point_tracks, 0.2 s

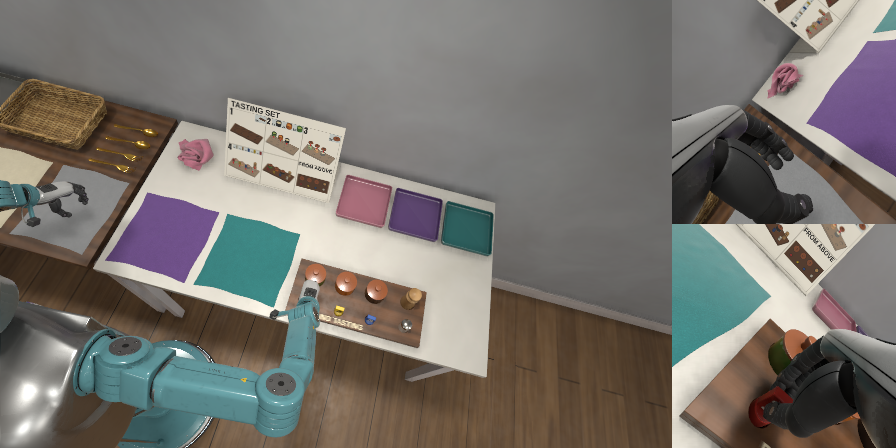R -91 242 1191, -9 45 89, 24 -85 46, 8, tips 15 35 124, 20 58 125, 4 58 125. L -807 -53 1145, -10 45 89, -50 75 -44, 41, tips 15 -19 124, 21 -74 125, 4 -75 125. Base. Camera 2051, 10 -45 -89
0: (307.7, 287.1, 1.085)
1: (305.5, 302.3, 1.185)
2: (307.9, 294.2, 1.197)
3: (0.015, 0.035, 0.124)
4: (0.020, 0.058, 0.125)
5: (0.004, 0.058, 0.125)
10: (51.9, 185.1, 1.039)
11: (66.4, 213.3, 1.132)
12: (82.2, 199.0, 1.158)
13: (0.015, -0.019, 0.124)
14: (0.021, -0.074, 0.125)
15: (0.004, -0.075, 0.125)
base: (0.000, 0.000, 0.000)

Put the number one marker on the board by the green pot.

0: (307.7, 287.0, 1.085)
1: (305.8, 301.2, 1.186)
2: (307.6, 295.3, 1.196)
3: (0.016, 0.037, 0.123)
4: (0.020, 0.056, 0.124)
5: (0.004, 0.057, 0.125)
10: (52.0, 185.1, 1.039)
11: (66.6, 213.3, 1.132)
12: (82.2, 199.1, 1.159)
14: (0.021, -0.075, 0.125)
